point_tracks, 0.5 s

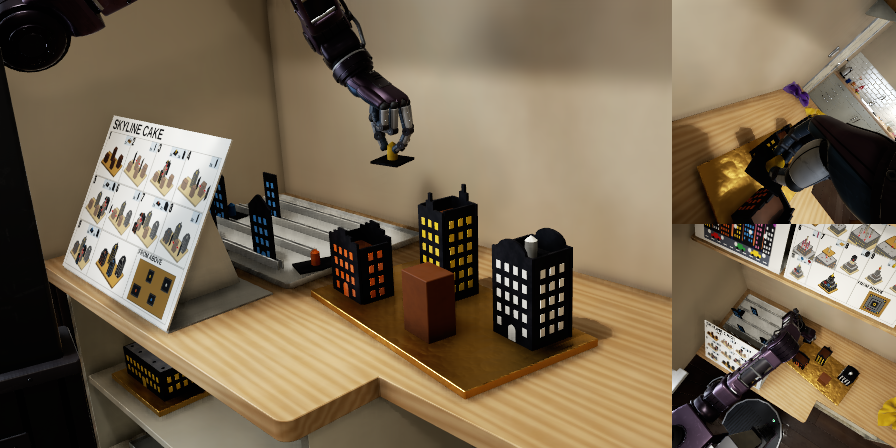R 86 -124 1189, 8 95 31, 81 12 -57, 13, tips 13 27 104, 20 52 105, 5 52 105, -8 33 54, -18 33 49. Base. Camera 486, -8 -95 -31
0: (386.1, 64.9, 1.152)
1: (381.5, 142.4, 1.198)
2: (399.4, 143.7, 1.180)
3: (0.013, 0.027, 0.104)
4: (0.020, 0.052, 0.105)
5: (0.005, 0.052, 0.105)
6: (-0.008, 0.033, 0.054)
7: (-0.018, 0.033, 0.049)
base: (0.000, 0.000, 0.000)

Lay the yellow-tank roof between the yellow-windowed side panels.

0: (432.9, 67.7, 1.075)
1: (428.8, 149.8, 1.125)
2: (442.8, 152.8, 1.100)
3: (0.013, 0.028, 0.104)
